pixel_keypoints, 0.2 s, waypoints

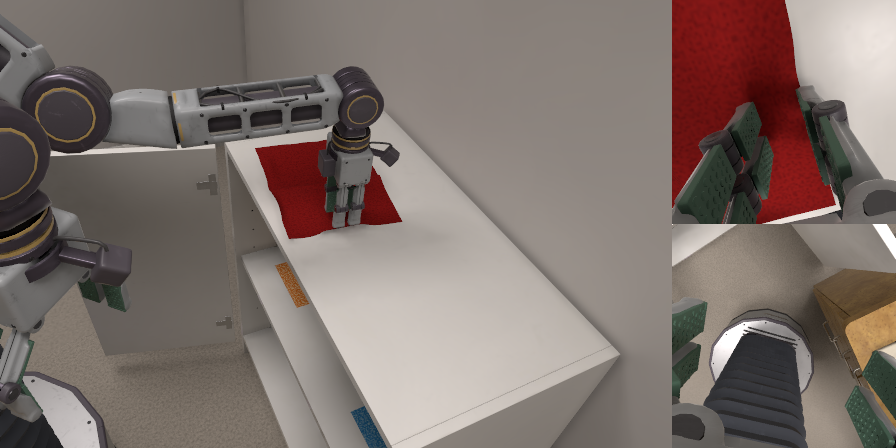R -252 117 499, -7 73 68, -33 62 -71, 112. L 12 -27 984, -7 73 68, 31 67 -68, 32. Camera 1480, 7 -73 -68

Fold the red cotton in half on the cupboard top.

R187554499276607502174781496 L510391506509486504499455508
